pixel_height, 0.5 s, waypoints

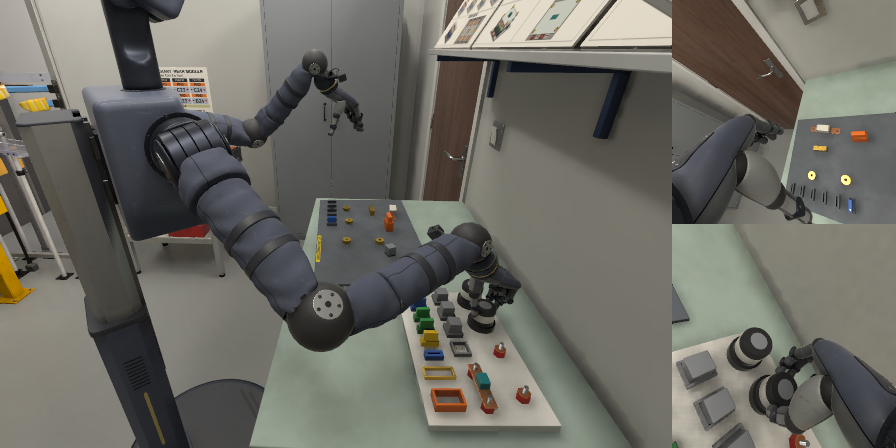R 328 505 594, 2 100 -4, 87 0 50, 39, tips 15 18 124, 25 72 126, 7 73 126, -10 43 56, -22 42 51. L 33 232 1121, 0 100 0, -81 0 -59, 96, tips 15 12 123, 21 -106 124, 4 -106 125, -13 -107 122, -28 -104 102. Base. Camera 572, 0 45 89, 100 0 0

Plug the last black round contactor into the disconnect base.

R483300079500500500508t500495499i500505500m500504499r500500500l501500501 L345129340500500500500 B500500500
